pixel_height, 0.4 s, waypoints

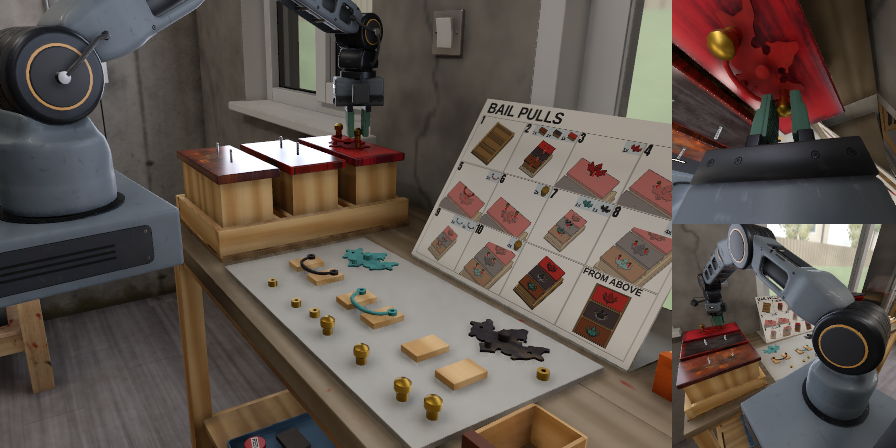R 44 189 1163, 0 100 0, 99 0 10, 18. Base. Camera 376, 0 32 95, 100 0 0

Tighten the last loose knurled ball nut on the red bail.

R357129187500415500512 B500500500
